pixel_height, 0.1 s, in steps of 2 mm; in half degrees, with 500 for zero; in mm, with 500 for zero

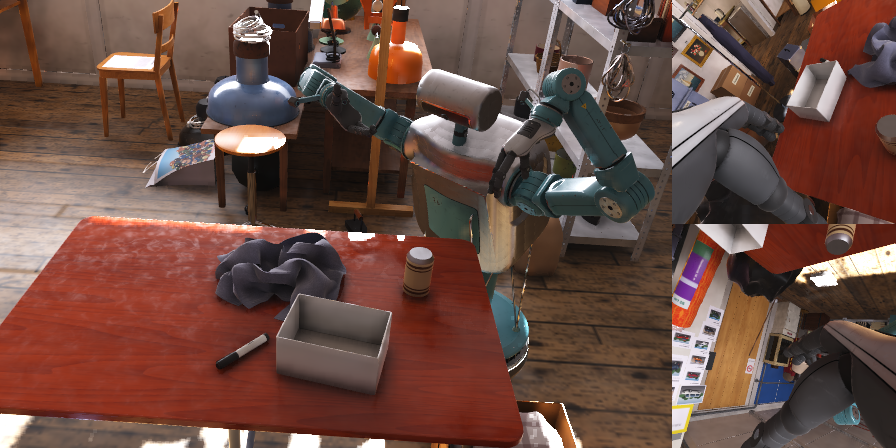R 61 504 1320, 14 -54 -83, 62 70 -35, 96, tips 15 -12 123, 21 106 124, 4 106 125. L 399 596 1180, 0 100 0, 74 0 67, 96, tips 15 12 123, 21 -106 124, 4 -106 125. Camera 1684, 2 52 85, 100 -5 0

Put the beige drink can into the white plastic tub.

R301121575513531420500t500500500i500500500 L509181544500500500500
